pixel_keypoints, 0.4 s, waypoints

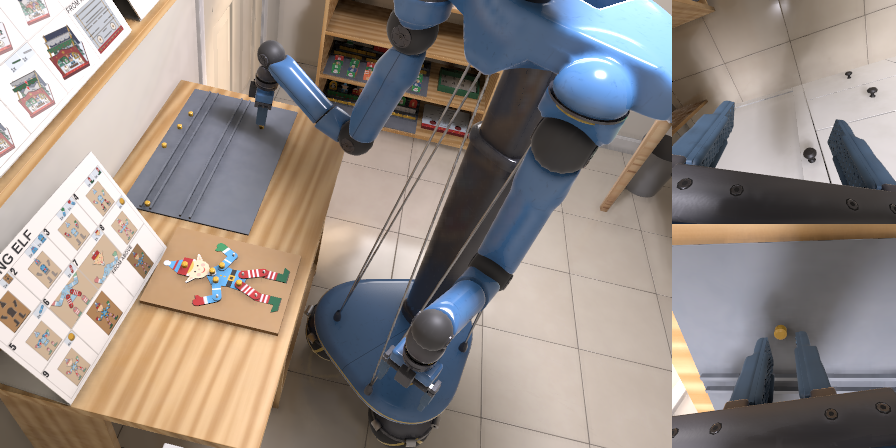R -223 -319 1704, -22 62 76, -4 77 -64, 25. L 142 345 1201, -15 68 72, 77 54 -35, 94. Base. Camera 1120, 13 -66 -74

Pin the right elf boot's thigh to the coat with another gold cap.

R428292506426334506424348505 L580699500 B500500500
